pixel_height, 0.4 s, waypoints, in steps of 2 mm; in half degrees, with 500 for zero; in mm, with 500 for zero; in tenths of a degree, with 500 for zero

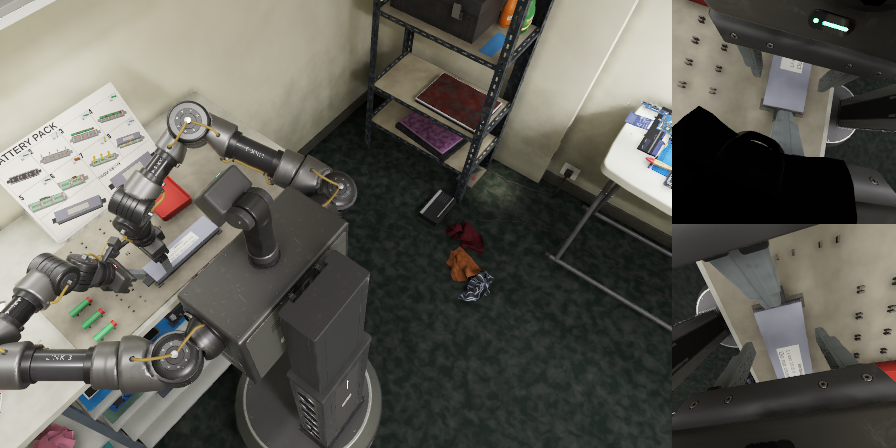R -508 1248 692, 0 100 0, -77 0 64, 84. L -549 1244 641, 34 85 41, 77 0 -64, 0. Base. Camera 2172, 0 84 54, 100 0 0

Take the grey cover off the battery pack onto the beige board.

R160264446499499501500 L145280441500500500501 B500500500
